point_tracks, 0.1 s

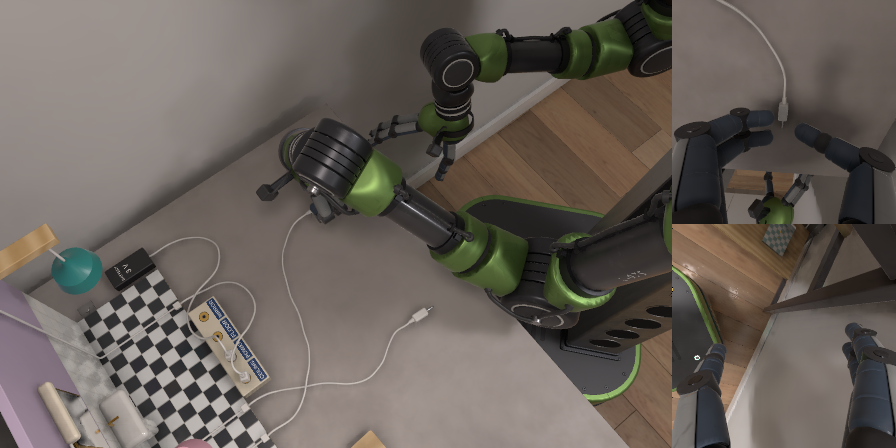R 134 -127 1129, -45 42 79, -86 -45 -25, 126, tips 0 -75 146, 12 74 147, -12 74 147. L -33 -41 954, 5 40 92, -57 -74 35, 20, tips 0 19 129, 12 -18 131, -12 -18 131. Camera 1684, -2 -38 -92
0: (445.8, 118.7, 1.034)
1: (439.7, 173.1, 1.147)
2: (374.3, 135.4, 1.111)
3: (0.000, -0.075, 0.146)
4: (0.012, 0.074, 0.147)
5: (-0.012, 0.074, 0.147)
10: (306.7, 158.6, 0.844)
11: (306.7, 187.5, 0.961)
12: (320.8, 205.9, 0.947)
13: (0.000, 0.019, 0.129)
14: (0.012, -0.018, 0.131)
15: (-0.012, -0.018, 0.131)

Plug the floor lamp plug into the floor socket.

0: (445.2, 122.0, 1.043)
1: (439.3, 175.6, 1.156)
2: (374.4, 138.3, 1.120)
10: (306.5, 162.6, 0.853)
11: (306.5, 190.8, 0.970)
12: (320.4, 209.0, 0.956)
13: (0.000, 0.018, 0.129)
14: (0.012, -0.018, 0.130)
15: (-0.012, -0.017, 0.130)
